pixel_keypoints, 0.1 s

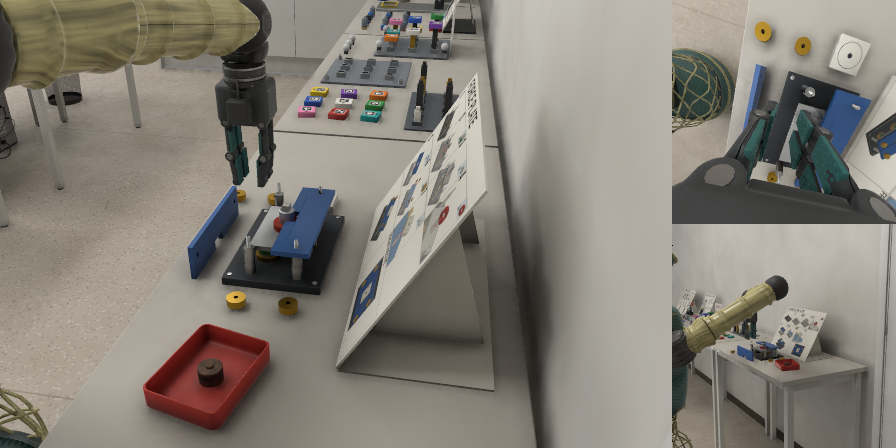R -134 -88 990, 1 86 50, 98 8 -16, 28. Base. Camera 1358, 1 -87 -50

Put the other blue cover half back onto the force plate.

R385313511378418510405421510 B500500500
